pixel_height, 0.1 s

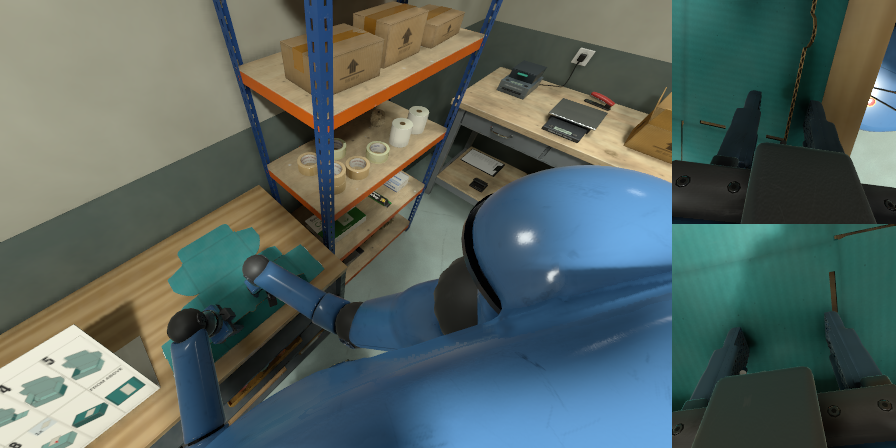R -258 855 348, -15 98 16, 73 0 68, 70. L -320 809 209, 10 96 28, 68 14 -72, 40. Base. Camera 872, 0 81 59, 100 0 0

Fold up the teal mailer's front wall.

R265287005499499499501 L233321056491500491499
